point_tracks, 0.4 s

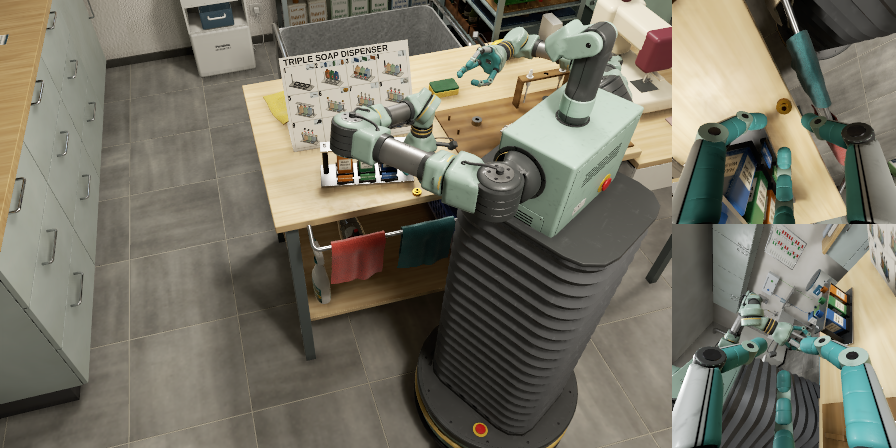R 401 -455 1719, -76 52 -39, 6 66 75, 44, tips 0 -30 146, 26 15 146, -26 15 146. L 241 -152 1674, 4 68 74, 29 70 -66, 46, tips 0 31 147, 27 -15 146, -27 -15 146. Base. Camera 1231, -4 -67 -74
0: (493.3, 56.5, 1.767)
1: (468.8, 63.3, 1.695)
2: (466.4, 81.4, 1.743)
3: (0.000, -0.030, 0.146)
4: (0.026, 0.015, 0.146)
5: (-0.026, 0.015, 0.146)
10: (419.6, 139.4, 1.586)
11: (421.2, 178.5, 1.652)
12: (412.6, 164.3, 1.695)
13: (0.000, 0.031, 0.147)
14: (0.027, -0.015, 0.146)
15: (-0.027, -0.015, 0.146)
base: (0.000, 0.000, 0.000)

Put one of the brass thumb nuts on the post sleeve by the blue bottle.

0: (493.9, 58.7, 1.774)
1: (470.3, 62.4, 1.698)
2: (467.3, 81.4, 1.742)
10: (418.7, 146.4, 1.605)
11: (420.3, 184.8, 1.672)
12: (411.8, 170.5, 1.715)
